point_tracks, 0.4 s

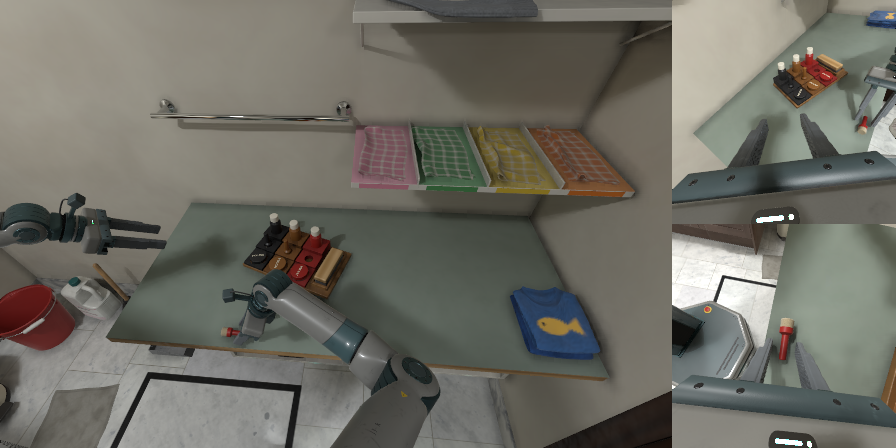R -265 302 864, -48 60 64, 6 -71 71, 42. L -494 35 855, 64 14 75, 57 57 -59, 60. Base. Camera 834, -3 -71 -71
0: (253.6, 313.2, 0.787)
1: (237.3, 341.8, 0.842)
2: (243.4, 320.7, 0.886)
10: (104.4, 230.5, 0.765)
11: (160.0, 244.5, 0.831)
12: (153.4, 227.4, 0.879)
base: (0.000, 0.000, 0.000)

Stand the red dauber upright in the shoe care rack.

0: (253.5, 313.4, 0.787)
1: (239.4, 334.5, 0.857)
2: (241.3, 327.7, 0.871)
10: (104.4, 230.5, 0.765)
11: (160.0, 244.5, 0.831)
12: (153.5, 227.4, 0.879)
